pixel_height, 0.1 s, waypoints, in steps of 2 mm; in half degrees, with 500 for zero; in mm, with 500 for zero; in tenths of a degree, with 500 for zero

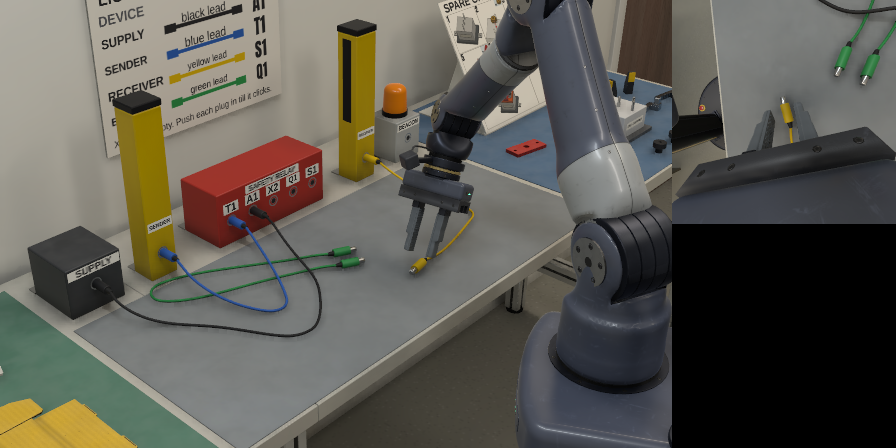R 136 818 1380, -26 89 -38, -83 0 56, 31. Base. Camera 1660, 0 49 87, 100 1 0

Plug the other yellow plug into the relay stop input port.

R419248418500501500500 B501500500
